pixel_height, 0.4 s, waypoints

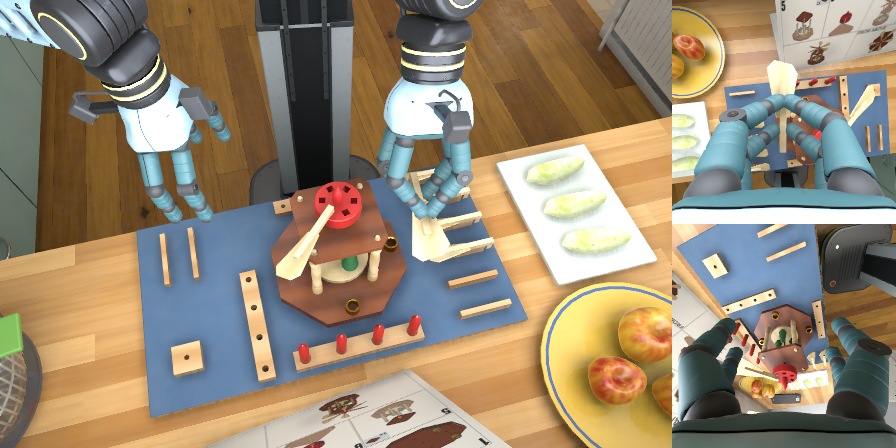R -164 495 366, 18 98 -1, 7 0 100, 99, tips 19 -58 131, 19 58 131, -19 58 131, -19 -58 131. L 92 474 313, 2 89 -46, -99 -5 -13, 0, tips 19 6 130, 19 -6 131, -19 -11 130, -19 9 130. Base. Camera 738, 0 86 51, 100 0 0

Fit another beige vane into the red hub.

R198170243500500501499t500500500i500499500m500500500r500501500 L370203259500465501500t500492497i500513494m500511496r500489496
